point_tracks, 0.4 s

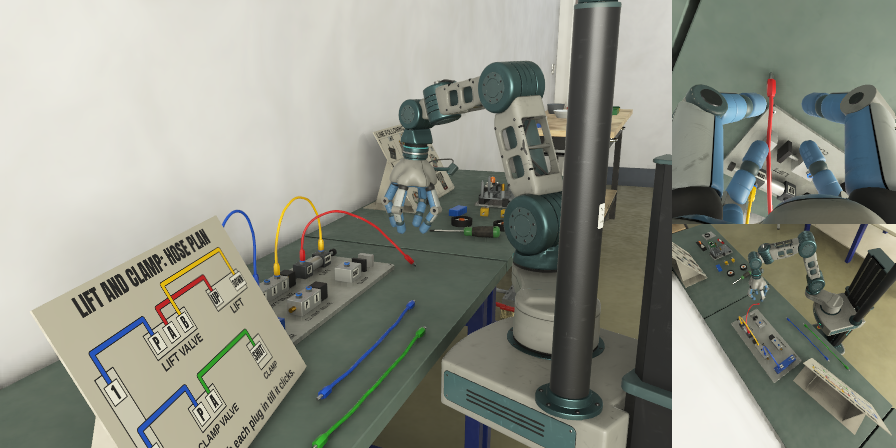R 178 -2 1536, -5 96 26, -57 19 -80, 56, tips 0 -37 158, 37 0 158, 0 38 158, -38 0 158. Base. Camera 521, -3 -97 -26
0: (412.6, 173.3, 1.505)
1: (415.8, 219.3, 1.566)
2: (400.9, 225.2, 1.505)
3: (0.000, -0.037, 0.158)
4: (0.037, 0.000, 0.158)
5: (0.000, 0.038, 0.158)
6: (-0.038, 0.000, 0.158)
base: (0.000, 0.000, 0.000)

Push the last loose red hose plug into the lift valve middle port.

0: (414.2, 173.4, 1.526)
1: (416.8, 219.2, 1.586)
2: (404.2, 224.8, 1.522)
4: (0.038, 0.000, 0.158)
